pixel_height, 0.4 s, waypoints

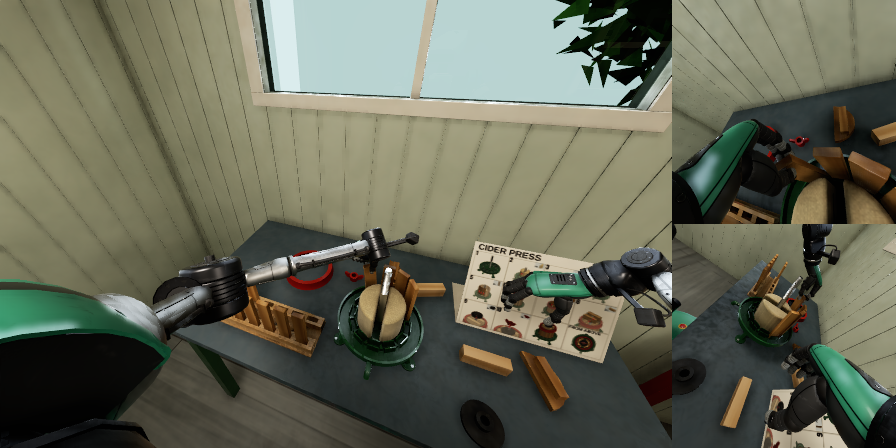R 466 500 324, 0 100 0, -86 0 51, 65, tips 15 6 124, 21 87 126, 4 87 126, -13 87 122, -27 89 109. L 107 533 509, 12 99 4, 20 2 -98, 9, tips 16 -32 124, 25 -56 126, 7 -56 125, -10 -43 56, -22 -42 51. Base. Camera 771, 0 58 81, 100 0 0

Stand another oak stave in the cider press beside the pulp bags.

R527312271500500500499t500500500m500500500r500501500l500500500 L370266237500500501491t503479492i497509496m498511494r500500500l501500500 B500500500
